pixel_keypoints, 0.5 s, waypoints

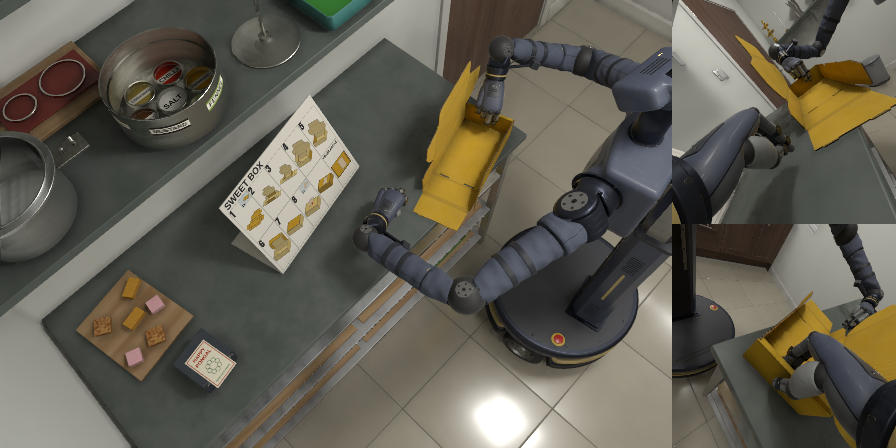R 482 -324 1830, 9 45 89, -25 87 -42, 5, tips 15 33 126, 21 55 126, 4 51 122, -12 31 64, -21 38 54. L 193 -61 1733, 32 -5 94, -37 91 17, 0, tips 14 -52 121, 22 -48 124, 6 -51 125, -12 -46 120, -27 -53 109. Base. Camera 2392, -9 -45 -89

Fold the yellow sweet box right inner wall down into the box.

R659306501655330506652357495t505465498i498512501m500514501r500500500l500500501 L555470500562475500567461499t505474483i497518490m499511495r500500500l500500500 B500500500
